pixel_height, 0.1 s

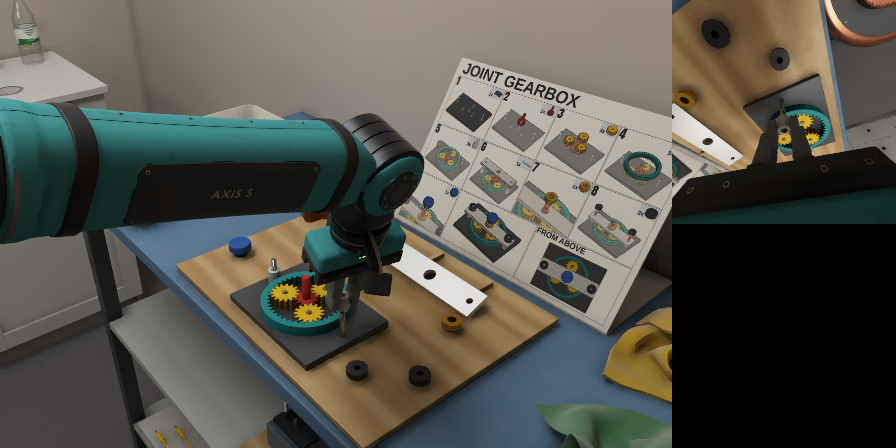R 6 502 659, -13 96 26, -89 0 -45, 17. Camera 591, 0 51 86, 100 1 0

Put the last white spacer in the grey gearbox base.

R342297088500500500493
